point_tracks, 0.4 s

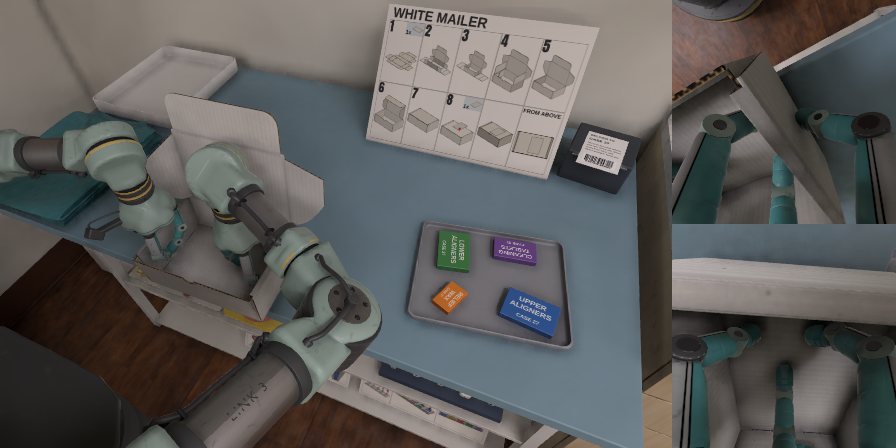R -157 75 789, 6 64 77, -75 54 -39, 44, tips 0 -32 145, 26 15 144, -25 15 144. L -319 46 801, 6 65 76, -93 -23 28, 4, tips 0 19 141, 10 -1 141, 1 -1 143. Base. Camera 1511, -6 -65 -76
0: (236.6, 221.8, 0.697)
1: (265.7, 252.9, 0.801)
2: (237.7, 272.5, 0.776)
3: (0.000, -0.032, 0.145)
4: (0.026, 0.015, 0.144)
5: (-0.025, 0.015, 0.144)
10: (143.6, 204.2, 0.710)
11: (163.9, 245.3, 0.804)
12: (174.3, 248.5, 0.798)
13: (0.000, 0.019, 0.141)
14: (0.010, -0.001, 0.141)
15: (0.001, -0.001, 0.143)
base: (0.000, 0.000, 0.000)

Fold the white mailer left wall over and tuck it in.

0: (239.4, 227.2, 0.706)
1: (269.6, 256.8, 0.812)
2: (237.5, 279.0, 0.782)
3: (0.000, -0.035, 0.146)
4: (0.030, 0.017, 0.146)
5: (-0.030, 0.017, 0.146)
10: (142.6, 202.1, 0.712)
11: (159.3, 242.4, 0.808)
12: (176.7, 247.7, 0.797)
13: (0.000, 0.007, 0.136)
14: (-0.014, 0.008, 0.126)
15: (0.028, 0.016, 0.119)
